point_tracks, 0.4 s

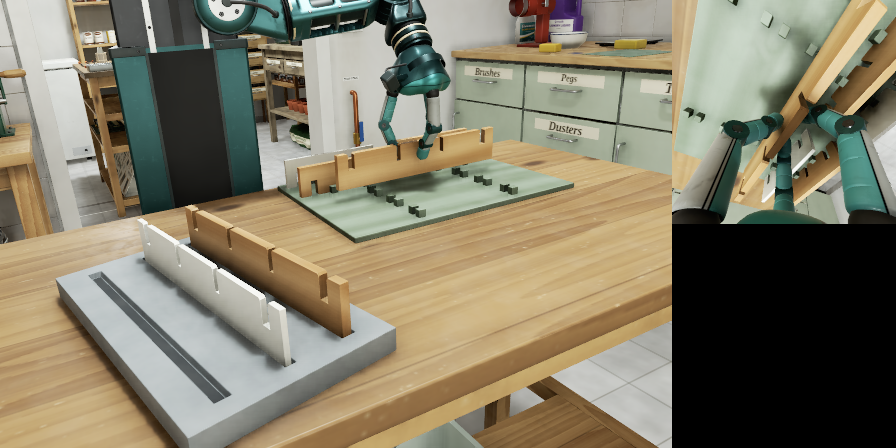R 135 -123 909, 7 93 36, -44 -30 85, 25, tips 0 -10 153, 22 13 152, -23 13 152. Base. Camera 289, -6 -93 -36
0: (416.6, 72.2, 0.866)
1: (425.4, 150.2, 0.890)
2: (409.9, 145.2, 0.928)
3: (0.000, -0.010, 0.153)
4: (0.022, 0.013, 0.152)
5: (-0.023, 0.013, 0.152)
base: (0.000, 0.000, 0.000)

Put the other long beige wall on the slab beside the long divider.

0: (416.1, 60.7, 0.859)
1: (422.3, 138.7, 0.890)
2: (411.8, 135.7, 0.915)
3: (0.000, -0.003, 0.150)
4: (0.021, 0.012, 0.152)
5: (-0.022, 0.013, 0.152)
